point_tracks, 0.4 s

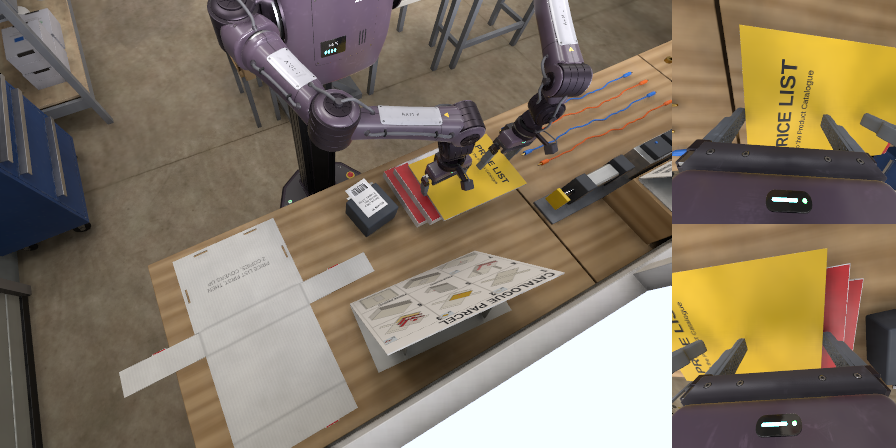R 318 -123 929, 16 33 93, -90 44 0, 110. L 493 -197 961, -17 47 87, -89 30 -34, 110. Base. Camera 908, 1 -41 -91
0: (448.5, 161.1, 0.817)
1: (460.7, 172.4, 0.929)
2: (421.7, 191.3, 0.929)
10: (520.9, 131.3, 0.857)
11: (478.7, 164.3, 0.939)
12: (509.0, 154.7, 0.983)
base: (0.000, 0.000, 0.000)

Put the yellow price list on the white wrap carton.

0: (450.2, 159.6, 0.815)
1: (463.4, 170.3, 0.925)
2: (424.1, 189.8, 0.928)
10: (520.2, 131.6, 0.854)
11: (477.4, 164.4, 0.934)
12: (507.4, 155.7, 0.981)
